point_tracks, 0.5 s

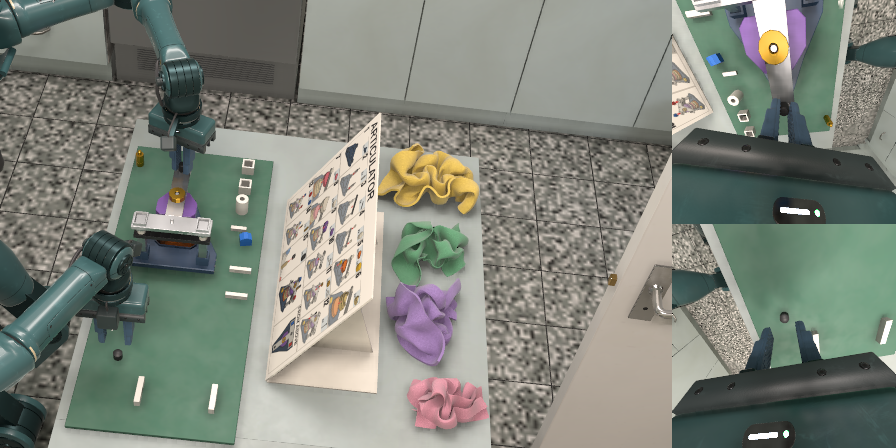R -366 185 1757, -10 66 74, 99 10 4, 32. L -282 -109 1940, -10 66 75, -91 -36 19, 13. Base. Camera 1543, 10 -66 -75
0: (110.2, 289.9, 1.667)
1: (98.8, 332.7, 1.756)
2: (130.3, 335.8, 1.758)
10: (181.0, 115.6, 1.850)
11: (173.5, 160.5, 1.943)
12: (189.2, 166.7, 1.936)
base: (0.000, 0.000, 0.000)

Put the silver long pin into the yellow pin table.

0: (110.1, 289.9, 1.667)
1: (98.7, 332.7, 1.756)
2: (130.2, 335.7, 1.758)
10: (181.1, 115.9, 1.849)
11: (169.3, 159.1, 1.944)
12: (193.7, 168.8, 1.934)
